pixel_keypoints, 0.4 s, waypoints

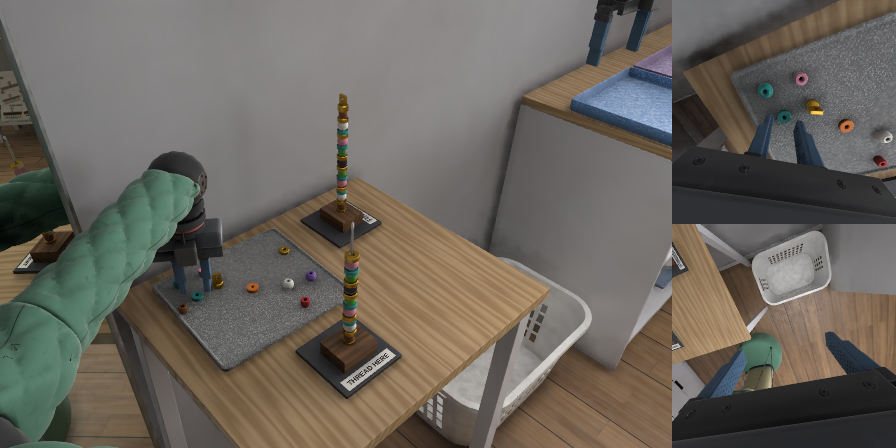R 478 -298 990, -1 80 60, 80 -35 49, 110. L -241 103 984, -1 81 59, 99 -8 13, 29. Base. Camera 712, 1 -80 -60

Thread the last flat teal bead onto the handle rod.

R798137500 L350518512 B500500500
